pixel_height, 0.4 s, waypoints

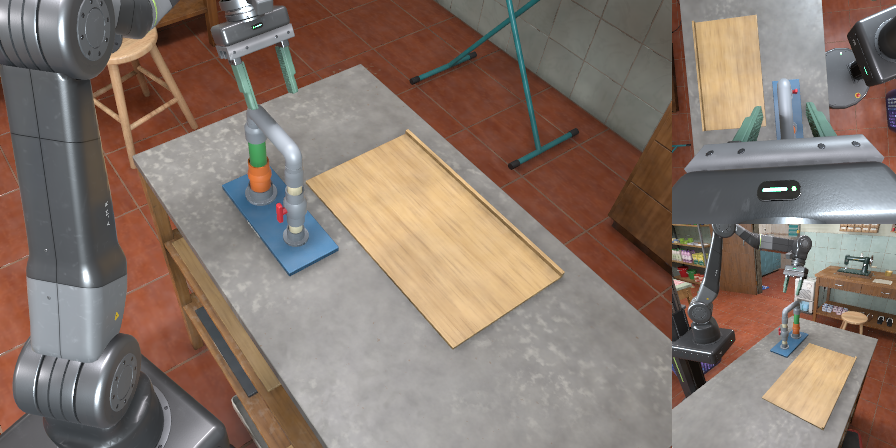R -83 642 789, 27 89 -38, -83 1 -56, 62. Base. Camera 958, 2 77 63, 100 -3 0

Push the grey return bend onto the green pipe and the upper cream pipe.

R270091318499500501500 B500500500
